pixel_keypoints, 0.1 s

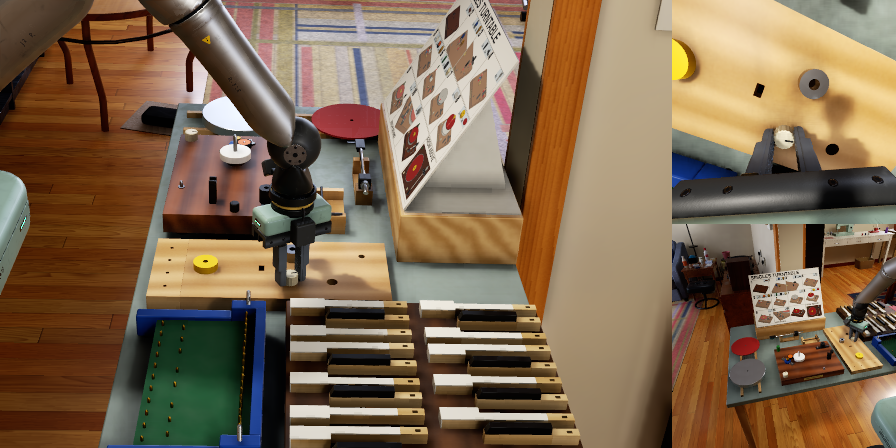R -70 77 1570, -5 86 51, 87 -22 45, 23. Base. Camera 1673, 5 -86 -51

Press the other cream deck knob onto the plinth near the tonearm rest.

R456460496448565499460560493 B500500500
